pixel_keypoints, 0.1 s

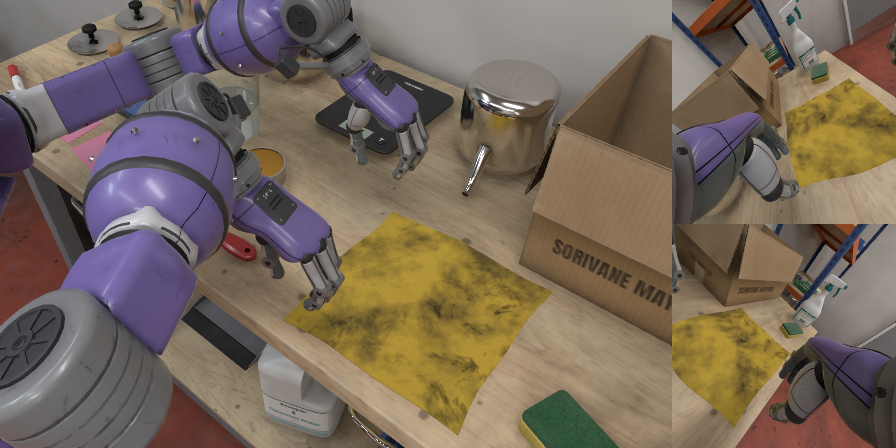R -43 60 717, 0 71 70, 90 30 -31, 39, tips 15 20 125, 21 74 126, 4 74 125, -12 75 122. L 62 -85 869, 0 71 70, -90 -31 32, 40, tips 15 -19 124, 21 -74 125, 4 -74 125, -12 -75 122. Camera 1572, -1 -71 -70

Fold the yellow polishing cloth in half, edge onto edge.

R465463538446561536493590532t500500500i500499500m500499500r500500500 L566312511540411512582433507t500500500i500499500m500501500r500500500
